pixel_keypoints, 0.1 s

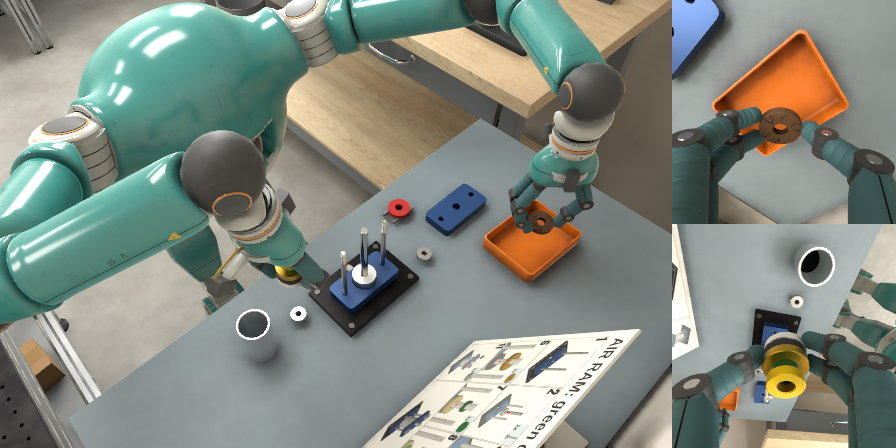R -56 59 668, 17 44 88, -83 -42 37, 30, tips 0 -24 145, 12 23 146, -12 23 146. L 325 -7 841, 4 66 75, 100 0 -5, 33, tips 0 23 146, 12 -27 146, -12 -26 147. Base. Camera 749, -4 -61 -79

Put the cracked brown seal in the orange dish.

R426507500466578504443559496t500506498i500495499m500495499 L723417515715501514691501513t500494498i500500500m500509498 B500500500
